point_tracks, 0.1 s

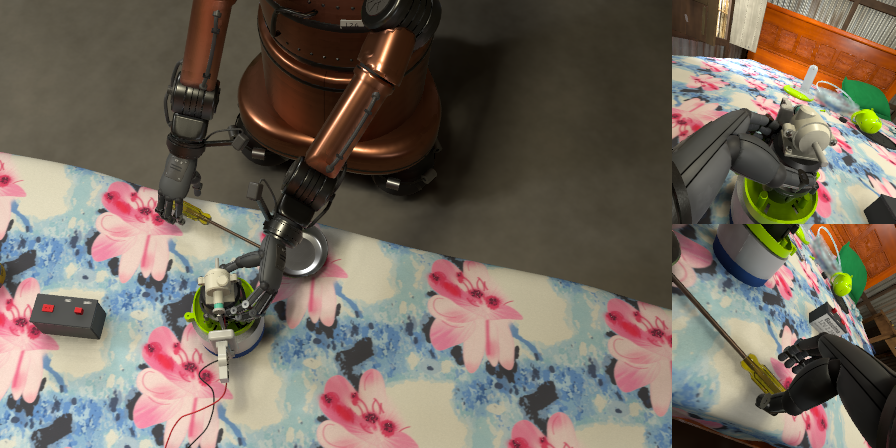R -263 -33 1401, 0 46 89, -44 80 -41, 49, tips 13 8 105, 17 70 106, 3 70 105, -10 71 102. L -171 108 1217, -87 47 15, -37 -82 43, 56, tips 13 -4 106, 18 -71 105, 3 -72 105, -10 -76 102. Camera 1273, 1 -45 -89
0: (174.8, 169.4, 1.295)
1: (197.1, 189.4, 1.416)
2: (177.1, 219.9, 1.387)
3: (0.013, 0.008, 0.105)
4: (0.017, 0.070, 0.106)
5: (0.003, 0.070, 0.105)
6: (-0.010, 0.071, 0.102)
10: (291.7, 256.6, 1.200)
11: (217.3, 271.8, 1.234)
12: (232.6, 313.9, 1.201)
13: (0.013, -0.004, 0.106)
14: (0.018, -0.071, 0.105)
15: (0.003, -0.072, 0.105)
16: (-0.010, -0.076, 0.102)

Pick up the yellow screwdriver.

0: (177.3, 174.0, 1.310)
1: (199.9, 193.1, 1.431)
2: (178.7, 223.1, 1.403)
3: (0.012, 0.009, 0.105)
10: (291.8, 256.6, 1.200)
11: (218.8, 275.8, 1.230)
12: (231.2, 309.8, 1.205)
13: (0.016, -0.046, 0.097)
14: (0.017, -0.045, 0.101)
15: (0.004, -0.060, 0.104)
16: (-0.010, -0.069, 0.102)
